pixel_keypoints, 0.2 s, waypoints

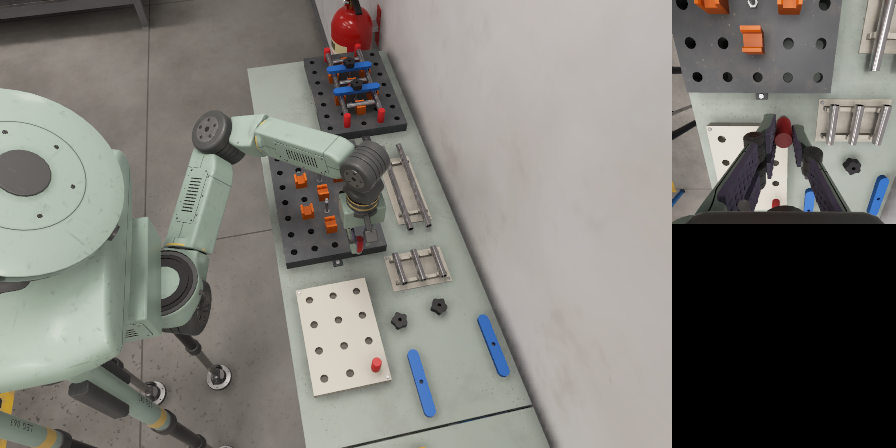R 52 35 1024, 0 55 83, 98 -17 11, 18. Base. Camera 1006, 0 -55 -84

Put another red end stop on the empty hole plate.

R522457536516506534524503532
